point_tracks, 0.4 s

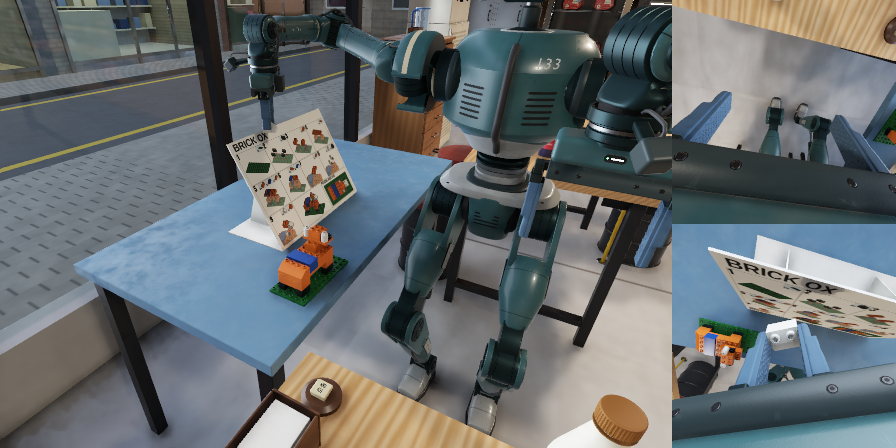R -169 -254 972, 0 86 51, 4 -51 86, 30. L 288 18 456, 0 86 50, -86 -26 44, 110. Base. Camera 575, 0 -86 -50
0: (263.2, 70.6, 0.912)
1: (265.5, 124.4, 0.951)
2: (269.3, 118.7, 0.994)
10: (618.6, 138.7, 0.396)
11: (521.3, 223.9, 0.485)
12: (648.0, 254.8, 0.427)
base: (0.000, 0.000, 0.000)

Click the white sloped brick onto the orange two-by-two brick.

0: (271.1, 76.7, 0.884)
1: (275.5, 130.0, 0.936)
2: (274.5, 127.6, 0.953)
10: (618.6, 138.8, 0.396)
11: (521.3, 224.0, 0.485)
12: (648.0, 254.9, 0.427)
